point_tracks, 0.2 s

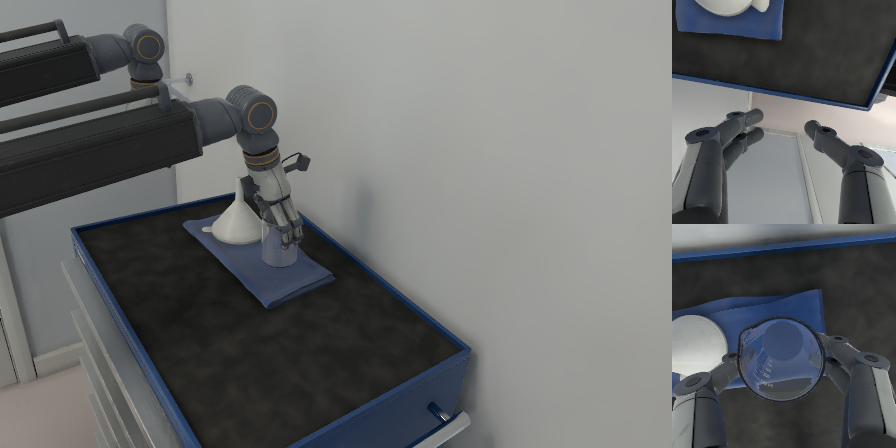R -104 11 974, 12 78 61, 57 45 -69, 61, tips 0 -42 145, 12 37 147, -12 36 146. L -393 -133 1122, -11 87 49, -71 28 -64, 45, tips 0 31 146, 12 -30 147, -12 -30 146. Camera 603, 10 -86 -50
0: (265.8, 174.9, 0.900)
1: (268.3, 219.3, 1.002)
2: (290.0, 239.5, 0.946)
3: (0.000, -0.042, 0.145)
4: (0.012, 0.037, 0.147)
5: (-0.012, 0.036, 0.146)
10: (147.0, 106.0, 1.064)
11: (136.3, 163.9, 1.102)
12: (164.9, 157.9, 1.143)
13: (0.000, 0.031, 0.146)
14: (0.012, -0.030, 0.147)
15: (-0.012, -0.030, 0.146)

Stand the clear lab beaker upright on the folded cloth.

0: (266.4, 182.5, 0.917)
1: (270.5, 227.0, 1.014)
2: (288.3, 243.5, 0.968)
3: (0.000, -0.028, 0.143)
4: (0.012, 0.025, 0.145)
5: (-0.012, 0.026, 0.144)
10: (146.9, 106.0, 1.064)
11: (136.2, 164.0, 1.101)
12: (164.9, 157.9, 1.143)
13: (0.000, 0.031, 0.145)
15: (-0.012, -0.031, 0.147)
